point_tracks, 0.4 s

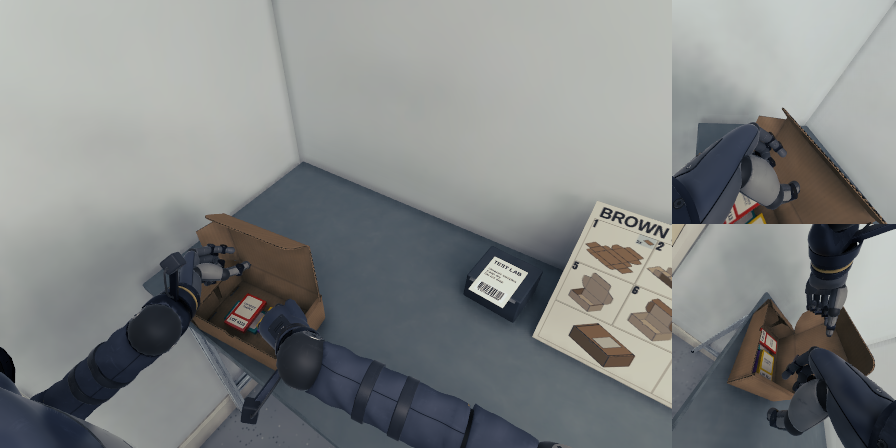R -79 213 768, 24 41 88, -71 -55 45, 30, tips 15 16 124, 15 78 126, 6 44 74, -10 40 66, -21 39 60. L -192 65 807, 71 -14 69, 66 48 -58, 24, tips 15 -20 124, 15 -74 125, 6 -43 74, -10 -40 66, -21 -39 60. Base. Camera 1655, -9 -71 -69
0: (266.8, 326.8, 0.662)
1: (301.1, 348.9, 0.756)
2: (283.0, 330.5, 0.779)
3: (0.015, 0.016, 0.124)
4: (0.015, 0.078, 0.126)
5: (0.006, 0.044, 0.074)
6: (-0.010, 0.040, 0.066)
7: (-0.021, 0.039, 0.060)
10: (173.9, 270.5, 0.724)
11: (240.9, 263.3, 0.794)
12: (228.9, 251.1, 0.820)
13: (0.015, -0.020, 0.124)
14: (0.015, -0.074, 0.125)
15: (0.006, -0.043, 0.074)
16: (-0.010, -0.040, 0.066)
17: (-0.021, -0.039, 0.060)
base: (0.000, 0.000, 0.000)

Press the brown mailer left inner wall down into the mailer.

0: (263.5, 333.9, 0.693)
1: (296.4, 343.1, 0.797)
2: (276.2, 328.0, 0.813)
10: (173.9, 270.4, 0.724)
11: (240.9, 263.2, 0.794)
12: (228.9, 251.0, 0.820)
13: (0.015, -0.020, 0.125)
15: (0.006, -0.044, 0.074)
